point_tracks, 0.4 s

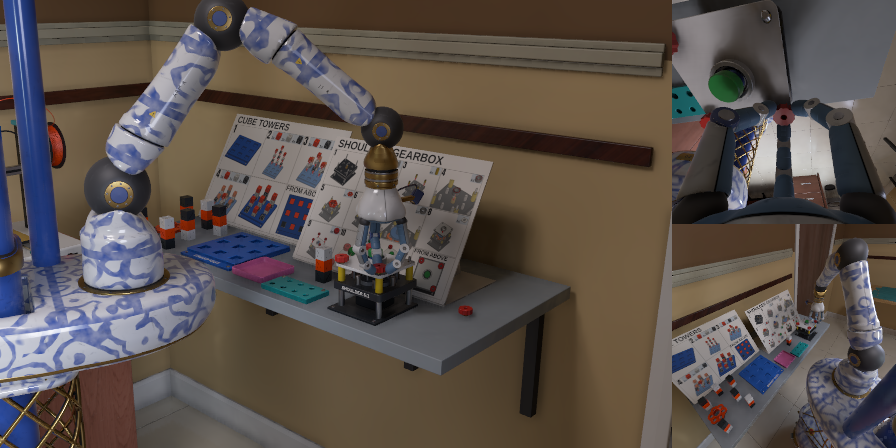R 80 75 1420, 0 96 28, 15 28 -95, 20, tips 0 -18 146, 16 9 146, -16 9 146. Base. Camera 583, 0 -96 -28
0: (379.9, 200.3, 1.386)
1: (376.4, 260.4, 1.439)
2: (381.0, 267.6, 1.401)
3: (0.000, -0.018, 0.146)
4: (0.016, 0.009, 0.146)
5: (-0.016, 0.009, 0.146)
base: (0.000, 0.000, 0.000)

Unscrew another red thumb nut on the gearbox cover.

0: (379.7, 200.0, 1.385)
1: (372.4, 262.5, 1.425)
2: (385.0, 264.9, 1.413)
3: (0.000, -0.006, 0.140)
4: (0.001, 0.000, 0.138)
5: (-0.001, 0.001, 0.138)
